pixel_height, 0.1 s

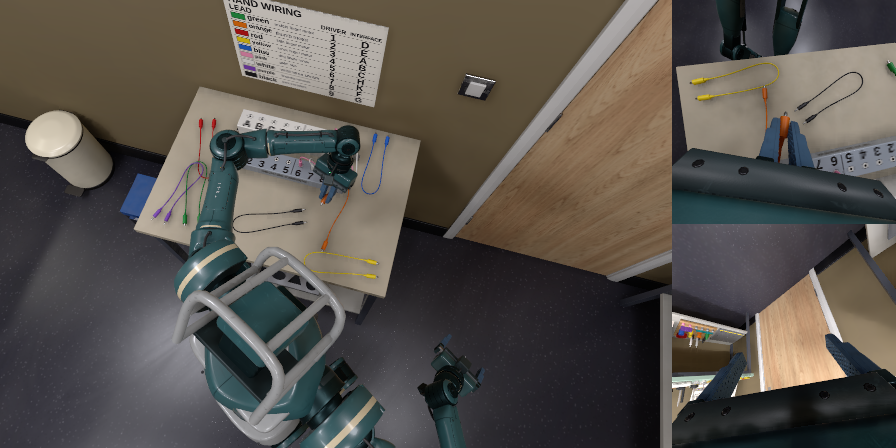R 387 1245 91, 52 71 48, -68 0 73, 110. L 6 1161 525, -26 90 -35, -80 0 60, 12. Base. Camera 1344, 3 93 35, 100 -3 0

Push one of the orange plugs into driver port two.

R463354099 L329189210508501494488 B500500500
